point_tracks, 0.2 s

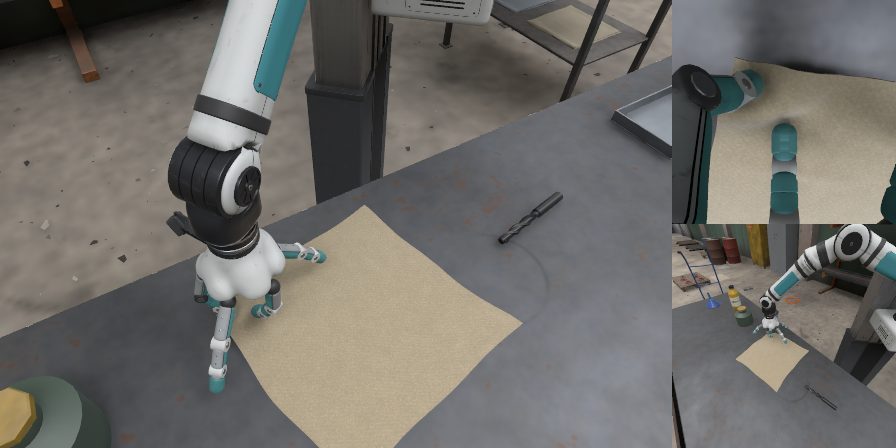R -114 114 653, 1 65 76, 100 -6 3, 90, tips 0 -35 150, 111 -36 130, 69 95 130, -3 5 145, -111 -36 130. Camera 587, -3 -64 -76
0: (237.4, 254.1, 0.561)
1: (211.7, 308.8, 0.651)
2: (292.1, 303.7, 0.655)
3: (0.000, -0.035, 0.150)
4: (0.111, -0.036, 0.130)
5: (0.069, 0.095, 0.130)
6: (-0.003, 0.005, 0.145)
7: (-0.111, -0.036, 0.130)

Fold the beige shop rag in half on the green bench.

0: (238.9, 256.5, 0.567)
1: (218.0, 310.0, 0.657)
2: (290.7, 304.8, 0.660)
3: (0.000, -0.019, 0.149)
4: (0.111, -0.037, 0.130)
7: (-0.111, -0.037, 0.130)
